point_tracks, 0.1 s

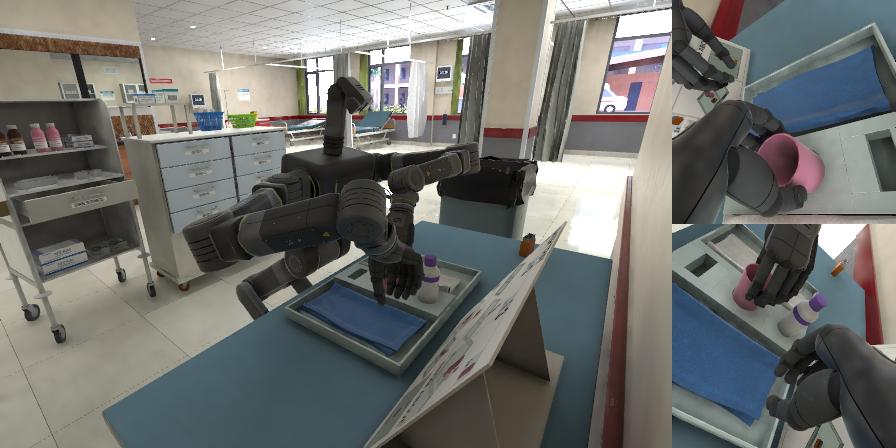R 97 133 638, 3 94 34, 63 -28 72, 21, tips 15 28 125, 21 65 125, 4 65 125, -13 65 122, -27 67 109. L 129 107 826, 1 94 33, 34 -31 89, 54, tips 15 -13 124, 21 -82 125, 4 -82 125, -12 -75 122, -28 -77 109. Base. Camera 465, -3 -94 -34
0: (388.2, 234.1, 0.597)
1: (380.6, 297.8, 0.623)
2: (392.1, 288.5, 0.653)
3: (0.015, 0.028, 0.125)
4: (0.021, 0.065, 0.125)
5: (0.004, 0.065, 0.125)
6: (-0.013, 0.065, 0.122)
7: (-0.027, 0.067, 0.109)
10: (389.8, 220.1, 0.787)
11: (390.5, 260.3, 0.859)
12: (384.5, 273.2, 0.793)
13: (0.015, -0.013, 0.124)
14: (0.021, -0.082, 0.125)
15: (0.004, -0.082, 0.125)
16: (-0.012, -0.075, 0.122)
17: (-0.028, -0.077, 0.109)
base: (0.000, 0.000, 0.000)

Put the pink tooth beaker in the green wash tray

0: (388.3, 234.0, 0.597)
1: (380.7, 297.7, 0.623)
2: (392.2, 288.3, 0.653)
3: (0.015, 0.029, 0.125)
7: (-0.027, 0.068, 0.109)
10: (389.9, 220.7, 0.788)
11: (390.8, 260.6, 0.861)
12: (384.5, 274.0, 0.793)
13: (0.015, -0.011, 0.124)
14: (0.021, -0.084, 0.125)
15: (0.004, -0.084, 0.125)
16: (-0.012, -0.078, 0.122)
17: (-0.028, -0.080, 0.109)
